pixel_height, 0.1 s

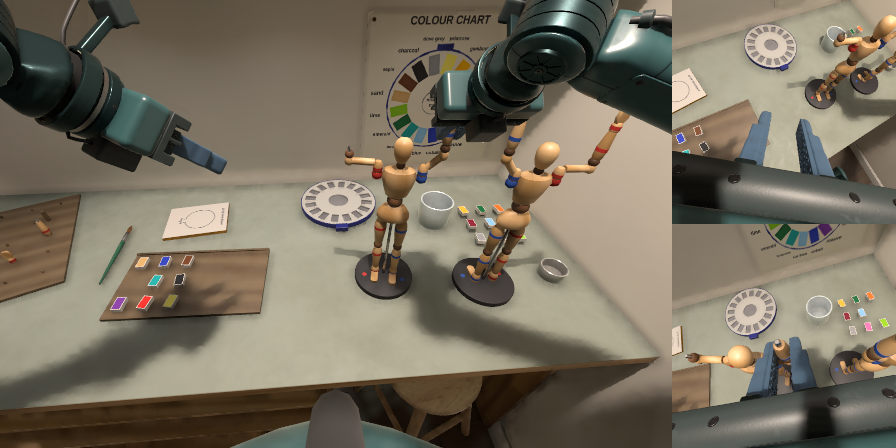R 171 190 429, -3 71 71, 100 0 4, 14. L -164 186 336, 38 74 55, 82 0 -57, 29. Base. Head 0 41. Camera 547, 0 66 75, 100 0 0

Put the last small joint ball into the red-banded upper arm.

R449131354500500500486 L204158361 B500500500
